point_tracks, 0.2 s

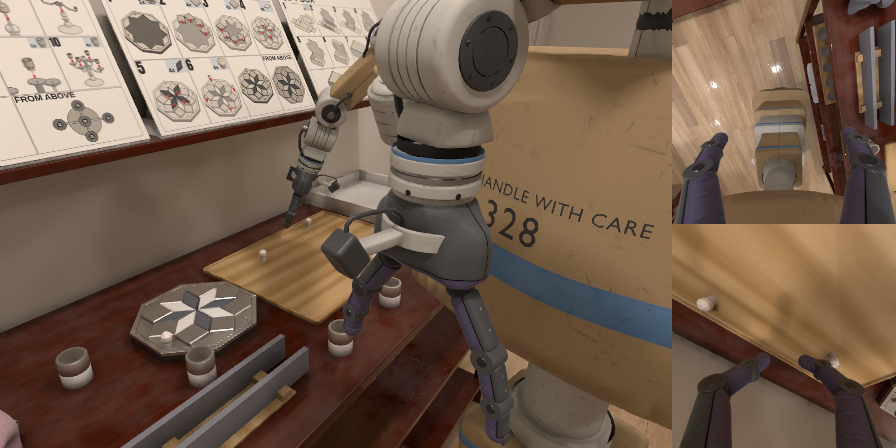R -119 -15 1117, -36 80 48, -5 50 -87, 32, tips 0 -24 146, 0 24 147. L 63 113 354, -1 92 40, -64 -31 70, 126, tips 0 75 146, 0 -74 147. Base. Camera 1276, 1 -92 -40
0: (303.5, 176.7, 1.059)
1: (289.5, 212.1, 1.139)
2: (286.5, 222.2, 1.094)
3: (0.000, -0.024, 0.146)
4: (0.000, 0.024, 0.147)
10: (428.3, 227.4, 0.306)
11: (352.9, 321.5, 0.405)
12: (496.1, 421.4, 0.303)
13: (0.000, 0.075, 0.146)
14: (0.000, -0.074, 0.147)
base: (0.000, 0.000, 0.000)

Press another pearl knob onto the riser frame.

0: (314.3, 173.1, 1.103)
1: (300.0, 206.3, 1.186)
2: (294.7, 215.2, 1.141)
4: (0.000, 0.025, 0.147)
10: (427.7, 227.1, 0.306)
11: (352.7, 321.5, 0.405)
12: (495.9, 421.1, 0.303)
